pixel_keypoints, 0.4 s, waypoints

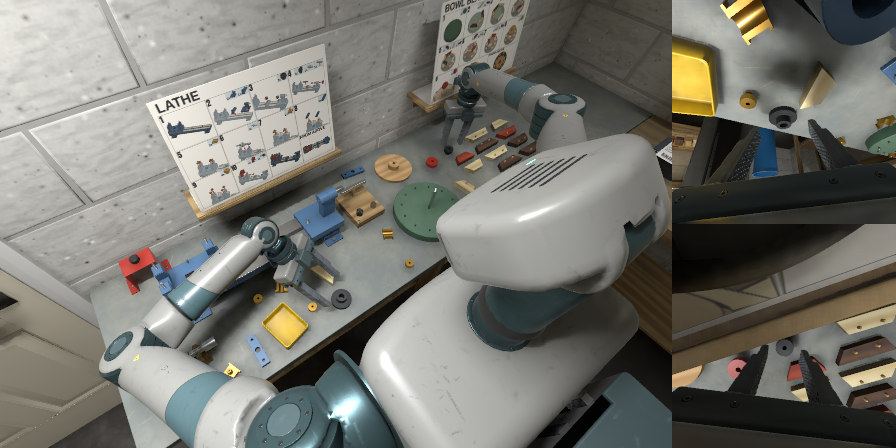R 428 -306 1282, -2 58 81, 99 -10 9, 52. L -18 172 939, 61 58 54, 26 -79 56, 80. Base. Camera 926, 1 -58 -82

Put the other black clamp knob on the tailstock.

R622343516605382516620381514 B500500500
